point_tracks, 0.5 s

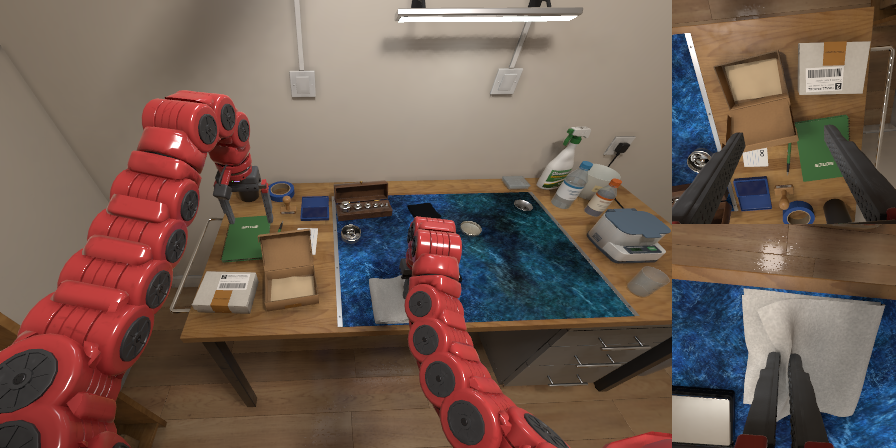R 207 199 825, 0 73 69, -100 3 -3, 9. L -203 -14 696, 0 68 74, -100 3 -3, 80. Camera 1505, 0 -73 -69
0: (416.1, 266.8, 0.743)
1: (413.1, 293.2, 0.826)
2: (403.1, 293.5, 0.825)
10: (237.7, 177.1, 0.608)
11: (228.7, 217.5, 0.694)
12: (270.9, 216.4, 0.697)

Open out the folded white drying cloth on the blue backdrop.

0: (415.0, 263.8, 0.735)
1: (412.0, 290.7, 0.818)
2: (402.1, 291.0, 0.817)
10: (237.7, 177.1, 0.607)
11: (228.6, 217.5, 0.694)
12: (270.9, 216.5, 0.697)
